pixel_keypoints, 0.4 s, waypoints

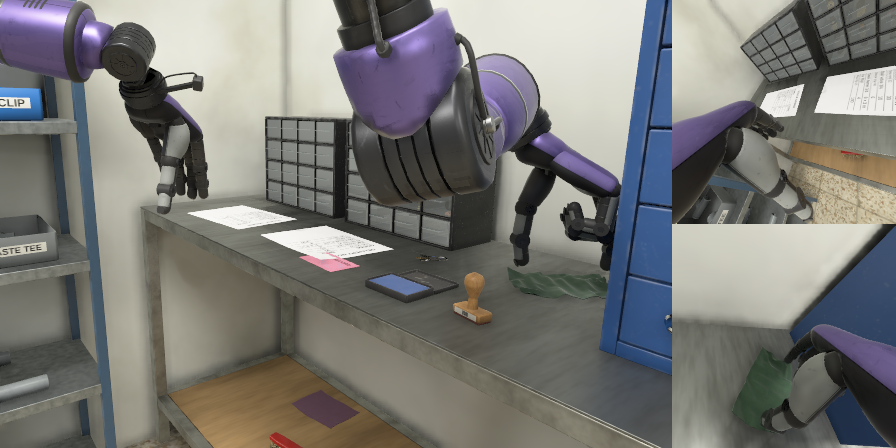R 431 61 968, -2 98 22, 99 5 -11, 86, tips 27 6 217, 26 160 220, 11 76 130, -17 70 115, -37 68 104. L -350 -63 1175, -1 98 22, -11 21 -97, 168, tips 26 19 216, 37 -182 218, 7 -183 219, -22 -184 213, -49 -181 180. Camera 1207, 1 -98 -22

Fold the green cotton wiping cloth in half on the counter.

R732455502699546500751550504t500508500i500493500m500500500r500500500l500500500 L345378500
